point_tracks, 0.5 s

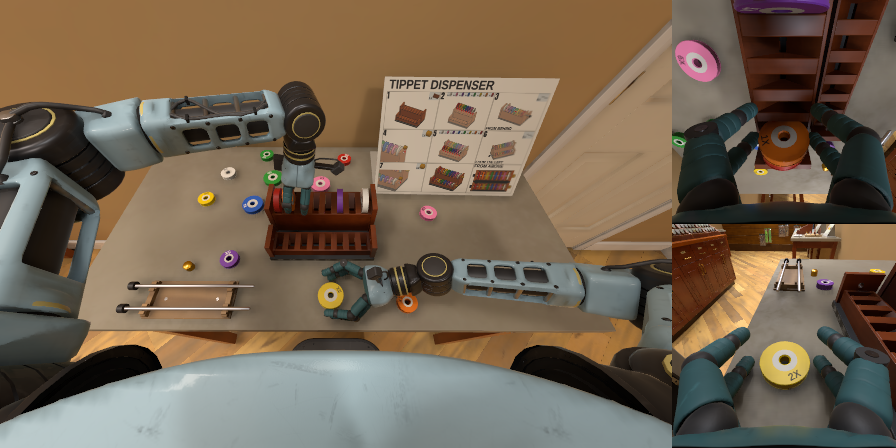R -10 155 501, -94 24 23, -9 -85 52, 69, tips 19 -43 131, 19 43 131, -19 42 131, -19 -43 131. L -92 -63 542, -16 52 84, -1 85 -53, 54, tips 19 35 131, 19 -35 131, -19 -35 131, -19 35 131. Base. Head 0 58. Camera 539, 0 -53 -85
0: (383.9, 282.7, 0.473)
1: (332.3, 313.4, 0.478)
2: (329.1, 273.0, 0.524)
3: (0.019, -0.043, 0.131)
4: (0.019, 0.043, 0.131)
5: (-0.019, 0.042, 0.131)
6: (-0.019, -0.043, 0.131)
10: (298.1, 159.4, 0.441)
11: (295.3, 209.5, 0.522)
12: (298.4, 185.2, 0.561)
13: (0.019, 0.035, 0.131)
14: (0.019, -0.035, 0.131)
15: (-0.019, -0.035, 0.131)
16: (-0.019, 0.035, 0.131)
base: (0.000, 0.000, 0.000)
head: (0.001, 1.014)

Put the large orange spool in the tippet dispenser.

0: (383.9, 282.7, 0.473)
1: (332.3, 313.5, 0.478)
2: (329.1, 272.9, 0.524)
6: (-0.019, -0.044, 0.131)
10: (293.0, 159.9, 0.443)
11: (296.4, 210.2, 0.525)
12: (299.4, 185.9, 0.564)
13: (0.019, 0.036, 0.131)
15: (-0.019, -0.031, 0.130)
16: (-0.019, 0.032, 0.130)
